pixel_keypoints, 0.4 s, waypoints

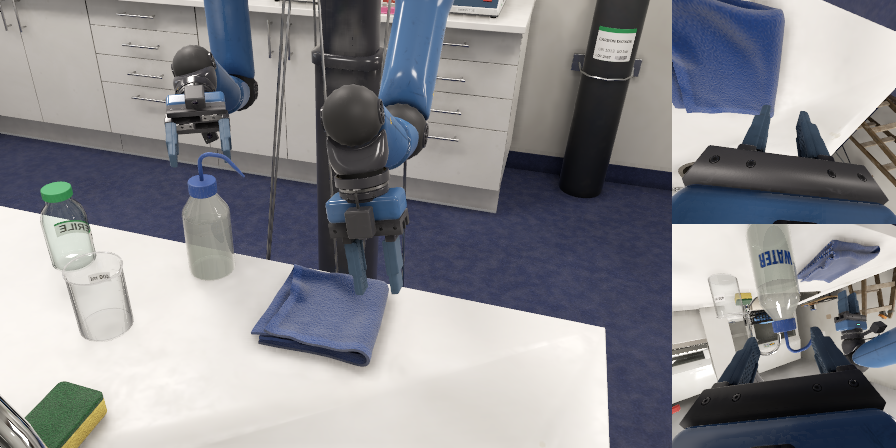R -216 -111 995, 18 77 -61, 98 -10 16, 72. L 56 78 834, 16 94 29, 94 -6 -34, 38. Camera 600, 0 -85 -52

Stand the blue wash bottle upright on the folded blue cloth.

R361320500 L612443479635583468589579465
